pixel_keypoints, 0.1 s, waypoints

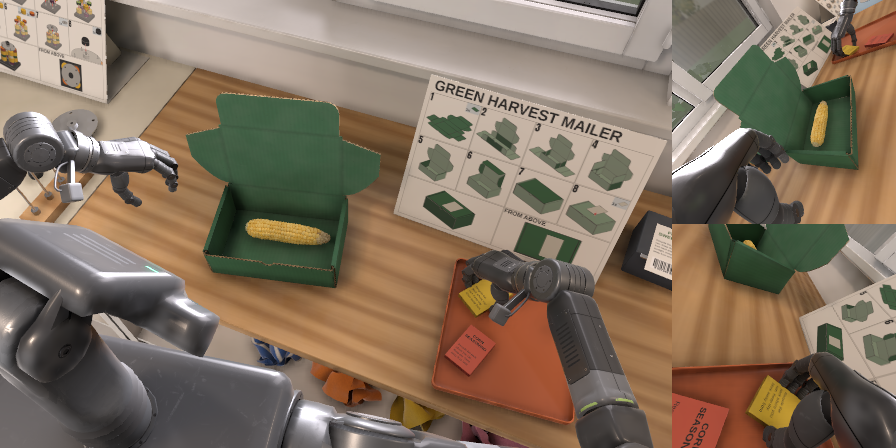R 279 133 1047, 2 55 83, -54 -70 47, 49, tips 16 13 125, 21 77 125, 4 77 125, -13 76 121, -28 90 109. L -329 -57 989, 11 52 85, -87 46 -18, 50, tips 15 -14 124, 21 -80 126, 4 -79 125, -13 -80 121, -28 -82 110. Base. Camera 1728, -3 -56 -83

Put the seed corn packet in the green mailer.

R670515418664585429643551424t499521497i500489498m500494499r500496500l500500500 L289388500299465500337437501t500500500m500500500l500500500 B500500500
